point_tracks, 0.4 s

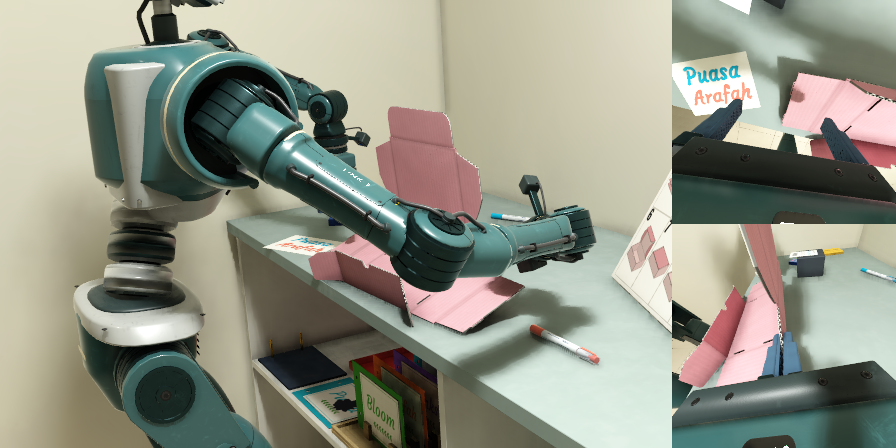R 251 43 1541, -43 16 89, 84 -30 46, 2. L 1 -24 1863, 8 96 25, 47 18 -86, 110. Base. Camera 1338, -8 -96 -25
0: (532.9, 238.7, 1.434)
1: (482.7, 251.3, 1.535)
2: (493.0, 247.0, 1.546)
10: (330.5, 151.3, 1.833)
11: (351.3, 216.7, 1.807)
12: (320.4, 205.3, 1.919)
base: (0.000, 0.000, 0.000)

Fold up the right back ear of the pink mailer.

0: (534.2, 240.6, 1.440)
1: (483.8, 257.7, 1.539)
2: (491.3, 251.2, 1.549)
10: (330.5, 151.3, 1.833)
11: (351.4, 216.7, 1.807)
12: (320.5, 205.3, 1.919)
